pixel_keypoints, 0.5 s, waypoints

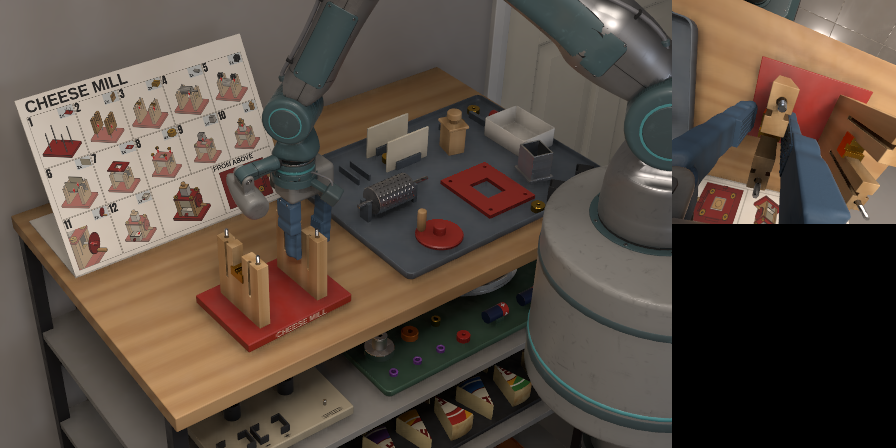R -63 37 1762, 0 81 59, -79 36 -50, 35. Base. Camera 1165, 1 -81 -59

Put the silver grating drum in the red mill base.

R457378473 B500500500
